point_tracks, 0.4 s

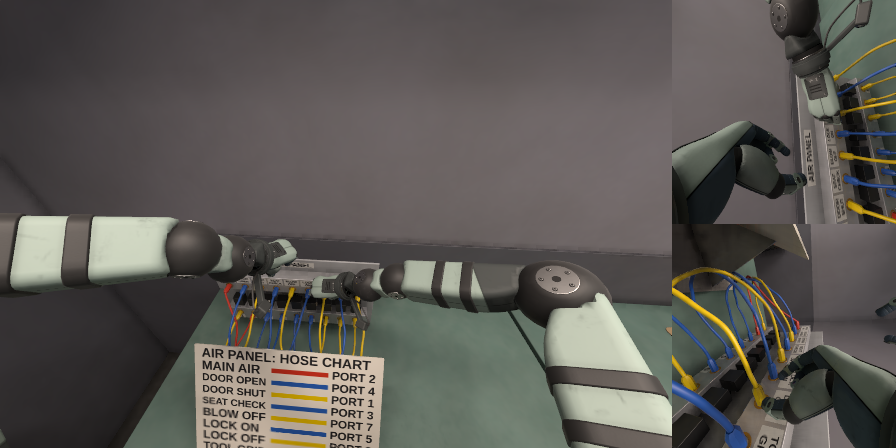R -38 199 643, -8 37 93, -99 -10 -4, 17, tips 12 18 104, 13 60 105, 5 36 62, -8 34 55. L -131 104 527, -28 50 82, -71 47 -53, 17, tips 12 -19 105, 13 -60 105, 5 -36 62, -8 -34 55. Base. Camera 1594, 0 -82 -58
0: (322.8, 288.3, 0.532)
1: (328.2, 293.0, 0.644)
2: (315.3, 291.8, 0.642)
3: (0.012, 0.018, 0.104)
4: (0.013, 0.060, 0.105)
5: (0.005, 0.036, 0.062)
6: (-0.008, 0.034, 0.055)
10: (284.2, 245.9, 0.429)
11: (272.5, 271.6, 0.518)
12: (285.8, 262.6, 0.537)
13: (0.012, -0.019, 0.105)
14: (0.013, -0.060, 0.105)
15: (0.005, -0.036, 0.062)
16: (-0.008, -0.034, 0.055)
base: (0.000, 0.000, 0.000)

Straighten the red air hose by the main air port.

0: (326.9, 282.7, 0.504)
1: (334.1, 291.1, 0.613)
2: (321.0, 288.5, 0.615)
3: (0.013, 0.019, 0.104)
5: (0.005, 0.036, 0.061)
10: (284.2, 245.9, 0.429)
11: (272.5, 271.6, 0.518)
12: (285.9, 262.6, 0.537)
13: (0.012, -0.018, 0.105)
15: (0.005, -0.036, 0.063)
16: (-0.008, -0.034, 0.054)
